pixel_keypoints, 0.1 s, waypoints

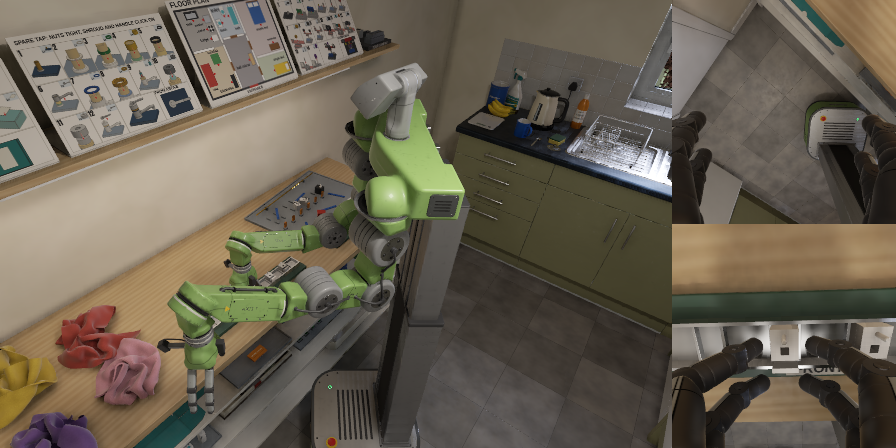R -317 265 1557, -5 80 60, 61 -45 65, 35, tips 18 -25 146, 18 26 147, -18 21 146, -18 -21 146. L -296 358 1032, -5 80 60, -4 -60 80, 126, tips 18 74 147, 18 -74 147, -18 -74 147, -18 74 147. Base. Camera 2068, 5 -80 -60

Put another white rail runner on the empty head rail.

R407572497404615500414604496t500499500i500499500m500503501r500497501 L366680500378689500366772500 B500500500
